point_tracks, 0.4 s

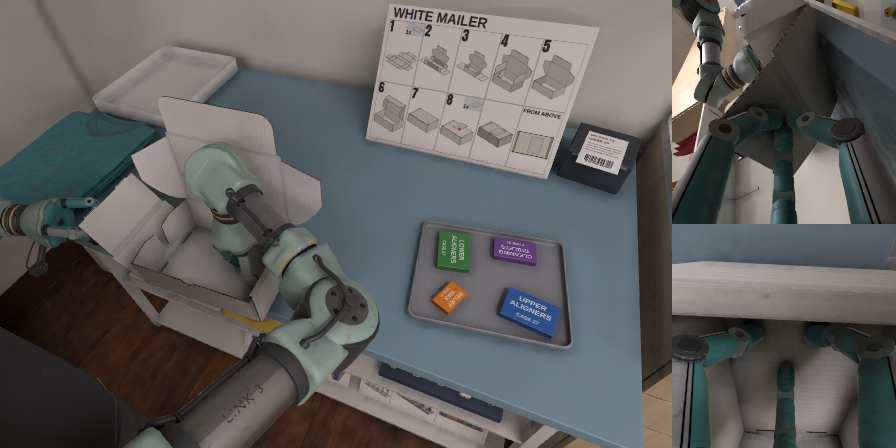R -159 76 788, 6 64 76, -75 54 -39, 44, tips 0 -31 145, 26 16 144, -24 16 144. L -427 4 783, 100 7 -1, -4 64 76, 6, tips 0 12 147, 9 -5 146, -10 -6 146. Base. Camera 1511, -6 -65 -76
0: (235.6, 222.2, 0.696)
1: (264.8, 253.5, 0.800)
2: (236.7, 272.9, 0.775)
3: (0.000, -0.031, 0.145)
4: (0.026, 0.016, 0.144)
5: (-0.024, 0.016, 0.144)
10: (44.2, 220.7, 0.784)
11: (110.2, 229.7, 0.793)
12: (105.0, 220.9, 0.773)
13: (0.000, 0.012, 0.147)
14: (0.009, -0.005, 0.146)
15: (-0.010, -0.006, 0.146)
base: (0.000, 0.000, 0.000)

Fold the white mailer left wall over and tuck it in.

0: (238.8, 227.1, 0.706)
1: (269.1, 256.6, 0.812)
2: (237.0, 278.8, 0.782)
3: (0.000, -0.035, 0.146)
4: (0.030, 0.017, 0.146)
5: (-0.030, 0.017, 0.146)
10: (86.1, 201.2, 0.778)
11: (147.3, 235.5, 0.792)
12: (136.0, 209.6, 0.730)
13: (0.000, 0.037, 0.147)
14: (0.041, -0.023, 0.145)
15: (-0.032, -0.019, 0.146)
